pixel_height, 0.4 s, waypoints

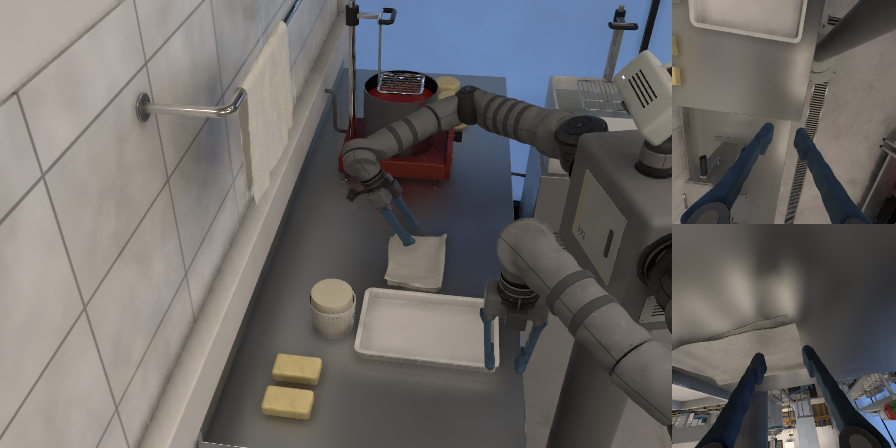R 177 1128 1465, 54 83 -15, 26 1 96, 57. L 276 913 823, 0 100 0, 98 0 -19, 33. Camera 1168, -1 60 80, 100 2 0

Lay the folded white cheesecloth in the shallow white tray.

R416233038513490556478 L504359254500500500500
